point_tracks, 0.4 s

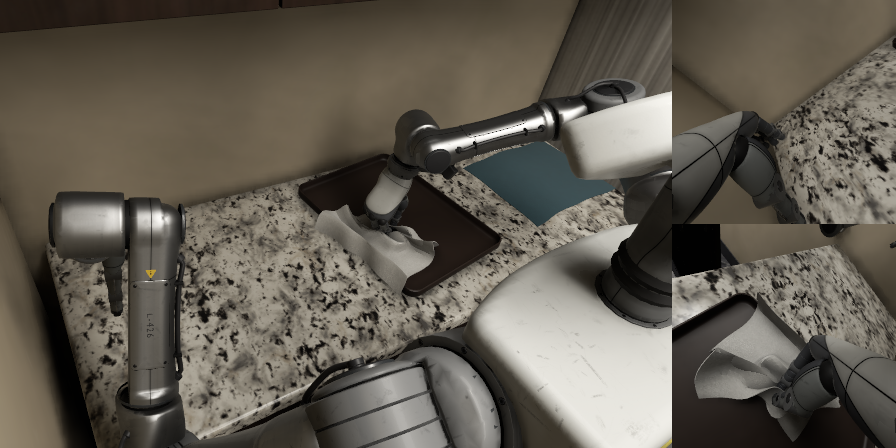R 117 7 1130, 11 48 87, -70 66 -27, 0, tips 17 39 135, 18 56 136, 7 49 68, -11 46 60. L -346 83 796, -11 75 66, 51 61 -61, 104, tips 9 10 133, 25 -112 135, 7 -113 135, -11 -113 131. Camera 766, 11 -75 -66
0: (386.9, 197.4, 1.025)
1: (391.4, 223.0, 1.133)
2: (385.3, 229.0, 1.127)
3: (0.017, 0.039, 0.135)
4: (0.018, 0.056, 0.136)
5: (0.007, 0.049, 0.068)
6: (-0.011, 0.046, 0.060)
10: (95.5, 218.3, 0.717)
11: (120.8, 305.1, 0.759)
12: (101.1, 251.0, 0.834)
13: (0.009, 0.010, 0.133)
14: (0.025, -0.112, 0.135)
15: (0.007, -0.113, 0.135)
16: (-0.011, -0.113, 0.131)

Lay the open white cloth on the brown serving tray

0: (393.2, 191.7, 1.027)
1: (396.0, 218.9, 1.134)
2: (389.8, 224.7, 1.128)
3: (0.018, 0.049, 0.132)
4: (0.020, 0.047, 0.133)
10: (95.6, 218.3, 0.717)
11: (120.8, 305.2, 0.759)
12: (101.1, 251.1, 0.834)
